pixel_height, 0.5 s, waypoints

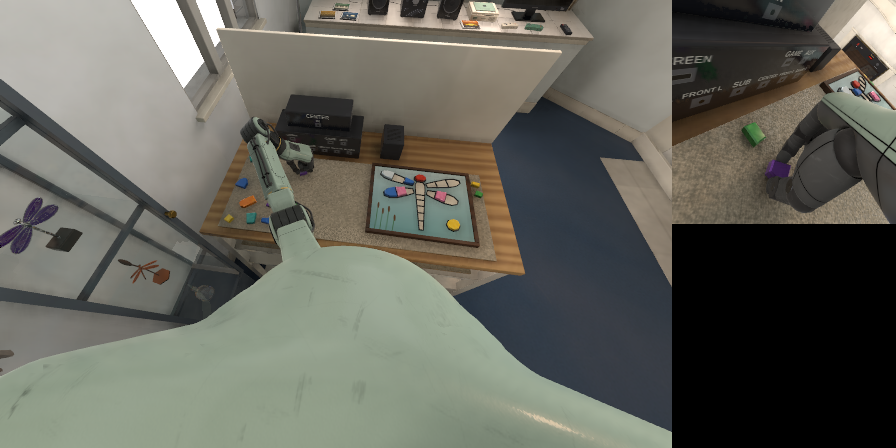R -137 712 630, 0 100 0, 96 0 27, 8, tips 20 36 149, 21 75 151, 8 52 87, -13 49 77. Camera 746, 0 88 47, 100 0 0

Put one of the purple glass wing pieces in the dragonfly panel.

R301165059500500500492t500504499i500496499m500500494r500501495
